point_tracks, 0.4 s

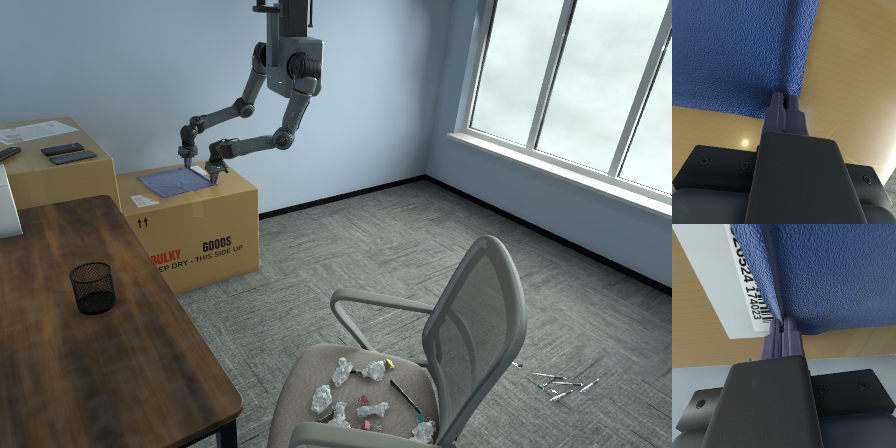R -844 -332 2629, -22 77 59, -72 28 -63, 3. L -652 -230 2457, -28 71 64, 73 -28 63, 5. Base. Camera 1514, 6 -88 -46
0: (187.2, 146.2, 2.558)
1: (188.5, 164.2, 2.636)
2: (184.7, 165.0, 2.622)
10: (215.0, 161.6, 2.380)
11: (214.4, 179.1, 2.465)
12: (210.3, 180.1, 2.449)
base: (0.000, 0.000, 0.000)

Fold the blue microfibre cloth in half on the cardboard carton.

0: (184.9, 140.9, 2.534)
1: (185.9, 159.1, 2.612)
2: (182.6, 159.8, 2.600)
10: (213.8, 156.0, 2.358)
11: (212.0, 174.0, 2.439)
12: (208.6, 174.7, 2.426)
